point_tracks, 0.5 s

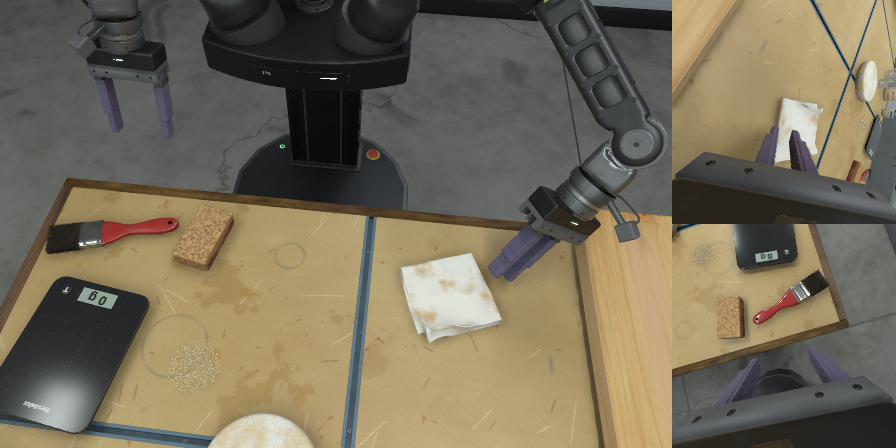R -328 -165 908, -5 75 66, -98 -14 10, 80. L 264 72 842, -53 69 50, -81 -23 -54, 20. Camera 1679, 0 -56 -83
0: (126.1, 58.1, 0.829)
1: (169.1, 129.5, 0.903)
2: (113.2, 122.0, 0.913)
10: (559.3, 215.4, 0.782)
11: (494.8, 266.3, 0.831)
12: (511.3, 271.1, 0.852)

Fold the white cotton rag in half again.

0: (125.9, 58.0, 0.829)
1: (169.1, 129.4, 0.903)
2: (113.2, 122.0, 0.913)
10: (542.7, 197.2, 0.744)
11: (491.6, 258.6, 0.812)
12: (523.4, 258.9, 0.827)
